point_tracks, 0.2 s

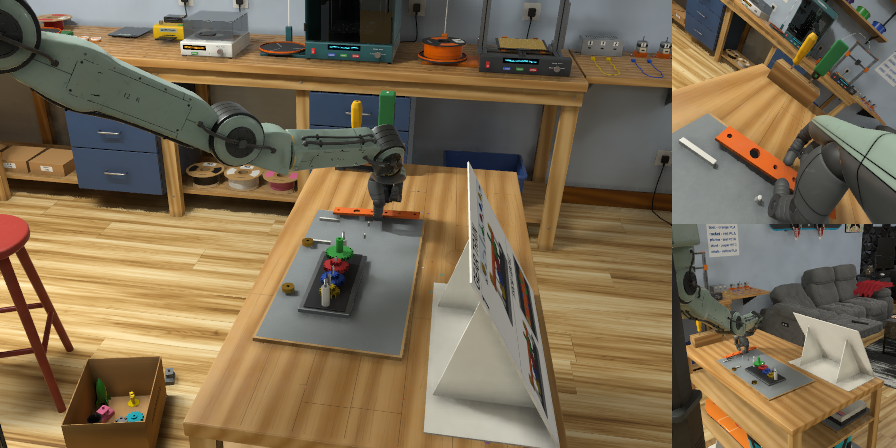R 107 -22 1584, 0 88 48, 19 -47 86, 12, tips 22 34 129, 23 76 130, 8 54 76, -14 52 67. Base. Camera 740, 1 -88 -47
0: (380.9, 168.4, 1.526)
1: (378.2, 217.0, 1.570)
2: (379.9, 211.0, 1.597)
3: (0.022, 0.034, 0.129)
4: (0.023, 0.076, 0.130)
5: (0.008, 0.054, 0.076)
6: (-0.014, 0.052, 0.067)
base: (0.000, 0.000, 0.000)

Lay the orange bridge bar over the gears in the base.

0: (380.9, 168.0, 1.526)
1: (378.6, 215.4, 1.575)
2: (379.7, 211.7, 1.592)
3: (0.023, 0.042, 0.126)
4: (0.025, 0.067, 0.126)
